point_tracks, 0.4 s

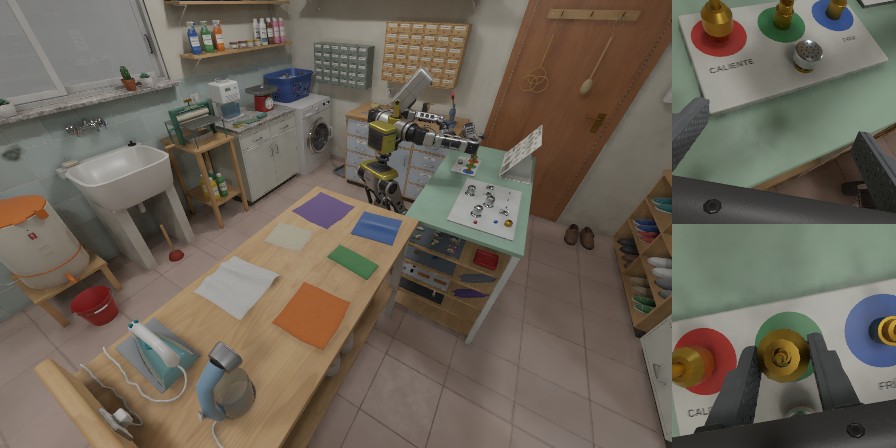R 970 -474 1975, 35 84 41, -50 54 -68, 37. L 867 -598 2104, 33 93 -15, -90 27 -34, 110. Base. Camera 1797, 1 -78 -63
0: (470.0, 139.5, 1.925)
1: (473.2, 154.4, 1.994)
2: (471.9, 157.4, 1.956)
10: (444.1, 129.4, 2.122)
11: (443.7, 145.0, 2.082)
12: (456.9, 142.0, 2.126)
base: (0.000, 0.000, 0.000)

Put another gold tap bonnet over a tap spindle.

0: (469.6, 140.2, 1.930)
1: (472.8, 155.1, 1.997)
2: (471.6, 157.9, 1.962)
